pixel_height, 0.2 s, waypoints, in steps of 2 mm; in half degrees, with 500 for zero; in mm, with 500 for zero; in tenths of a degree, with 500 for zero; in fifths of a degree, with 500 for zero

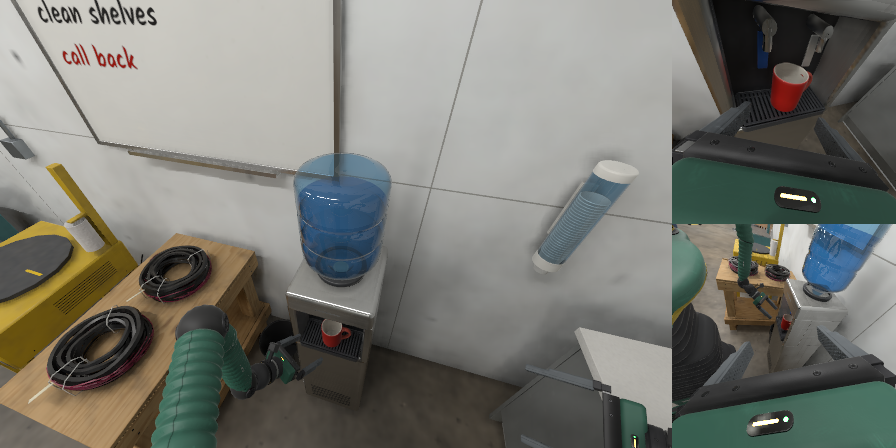R 372 587 163, -71 47 52, 33 -43 84, 110. L -102 959 435, 60 52 61, 71 1 -71, 110. Base. Head 9 40. Camera 1724, 0 65 76, 100 0 0

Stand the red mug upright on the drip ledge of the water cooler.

R531403569500500500500 L298354390500501499500 B500500500
